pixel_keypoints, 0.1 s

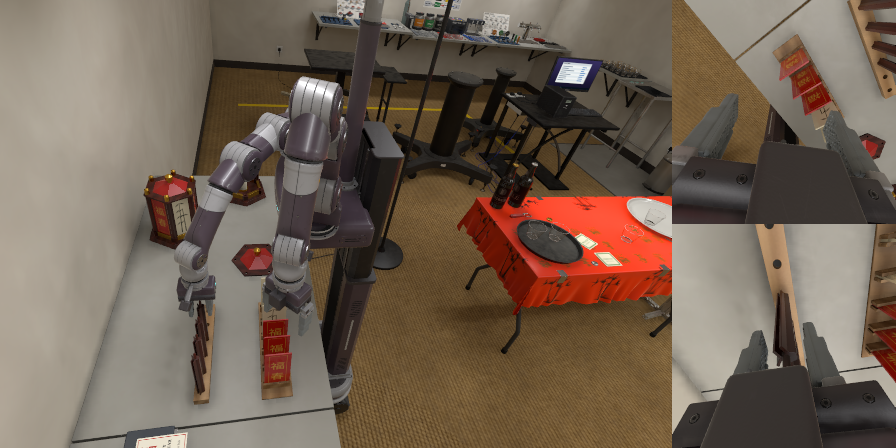R -391 250 1095, -12 77 63, 98 -2 21, 40. L -117 218 890, -13 77 63, -82 -44 37, 94. Base. Camera 1105, 13 -76 -63

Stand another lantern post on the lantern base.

R361591510355633509377631509 L452586500
